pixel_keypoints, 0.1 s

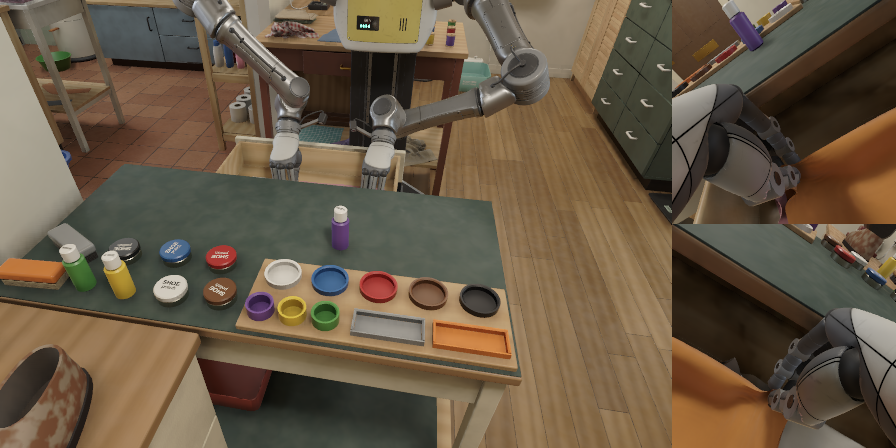R -113 -88 1133, 7 86 51, -22 51 -83, 0, tips 18 45 133, 25 61 135, 6 60 135, -11 56 131. L 79 -62 1107, -10 90 42, 16 -40 90, 0, tips 18 -45 133, 24 -59 135, 6 -60 135, -11 -55 131. Base. Camera 1376, 0 -78 -63

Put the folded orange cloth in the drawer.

R451388499458450499455455499t500508497i499495498m500499499 L536399501530465499529469499t500492497i499506498m500503499r500500500 B500500500
